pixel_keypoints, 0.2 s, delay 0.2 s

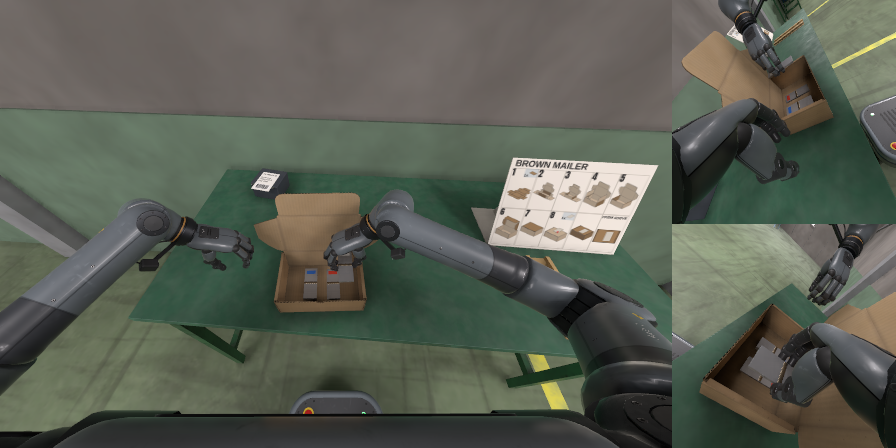R 25 111 617, 0 66 75, -100 2 -1, 34, tips 16 21 123, 26 72 124, 6 72 124, -14 42 57. L -270 105 592, 0 66 75, -96 21 -19, 40, tips 16 -18 124, 26 -75 125, 6 -75 124, -15 -75 121. Base. Head 0 49. Camera 659, 0 -66 -75

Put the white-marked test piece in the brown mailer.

R498528535504565530490566530t503523494i499487497m500489497r500499500 L379516498385563497411554500t500500500i500500500m500499501r500501500 B500500500 E499500
